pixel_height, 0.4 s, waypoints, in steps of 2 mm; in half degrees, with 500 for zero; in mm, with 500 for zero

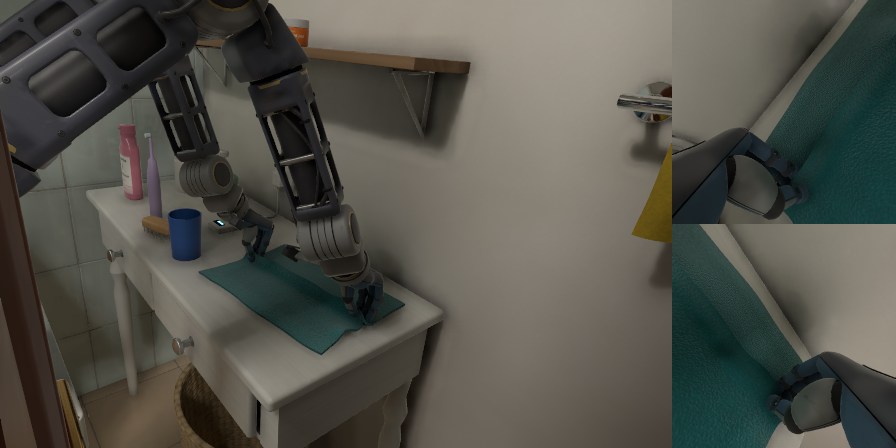R 71 420 634, 2 100 1, 63 -2 78, 1, tips 15 37 101, 17 52 105, 3 50 105, -10 45 102. L -130 420 825, 1 100 1, -72 2 -69, 2, tips 12 -23 104, 18 -38 104, 3 -38 105, -11 -39 103. Camera 1200, 3 38 93, 100 -8 0

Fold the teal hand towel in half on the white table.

R356294407500500500499t501519490i500481493m500491495r500500500 L258240407500500500498t504469488i497516490m501509495r500500500
